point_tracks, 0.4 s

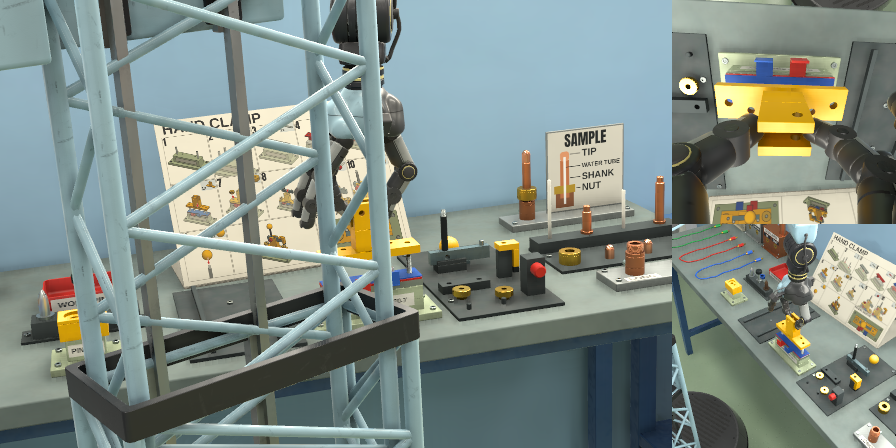R 44 -28 1564, 3 96 27, -97 9 -21, 31, tips 0 -29 175, 30 94 176, 0 26 178, -30 95 176. Camera 585, -7 -96 -28
0: (363.3, 123.7, 1.532)
1: (381.6, 202.5, 1.570)
2: (348.1, 205.4, 1.559)
3: (0.000, -0.029, 0.175)
4: (0.030, 0.094, 0.176)
5: (0.000, 0.026, 0.178)
6: (-0.030, 0.095, 0.176)

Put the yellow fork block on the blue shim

0: (364.5, 128.1, 1.533)
1: (378.0, 207.2, 1.569)
2: (354.2, 209.3, 1.562)
3: (0.000, -0.001, 0.164)
4: (0.030, 0.095, 0.176)
5: (0.000, -0.016, 0.156)
